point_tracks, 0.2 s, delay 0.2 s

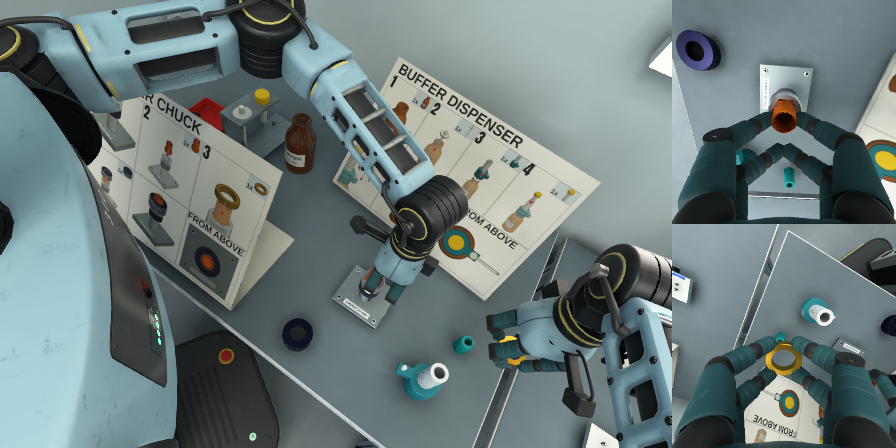R 242 173 513, -12 52 85, -98 -18 -3, 14, tips 19 -15 129, 19 15 129, -19 15 130, -19 -15 129. L 88 97 641, -12 52 85, 51 -70 50, 18, tips 19 17 130, 19 -17 131, -19 -6 126, -19 5 126. Base. Camera 695, 12 -52 -85
0: (568.5, 323.4, 0.411)
1: (523.7, 351.1, 0.513)
2: (499.6, 346.8, 0.512)
3: (0.019, -0.015, 0.129)
4: (0.019, 0.015, 0.129)
5: (-0.019, 0.015, 0.130)
6: (-0.019, -0.015, 0.129)
10: (405.9, 247.3, 0.539)
11: (390.9, 271.1, 0.650)
12: (381.2, 288.4, 0.631)
13: (0.019, 0.017, 0.130)
14: (0.019, -0.017, 0.131)
15: (-0.019, -0.006, 0.126)
16: (-0.019, 0.005, 0.126)
base: (0.000, 0.000, 0.000)

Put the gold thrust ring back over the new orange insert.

0: (568.6, 323.5, 0.411)
1: (518.7, 350.3, 0.513)
2: (504.6, 347.8, 0.512)
3: (0.018, -0.002, 0.124)
4: (0.023, -0.007, 0.118)
5: (-0.015, -0.008, 0.119)
6: (-0.015, 0.008, 0.118)
10: (404.6, 249.5, 0.546)
11: (388.1, 276.0, 0.653)
12: (382.2, 286.4, 0.642)
13: (0.019, -0.001, 0.122)
14: (0.019, 0.011, 0.117)
15: (-0.019, 0.008, 0.119)
16: (-0.019, -0.008, 0.118)
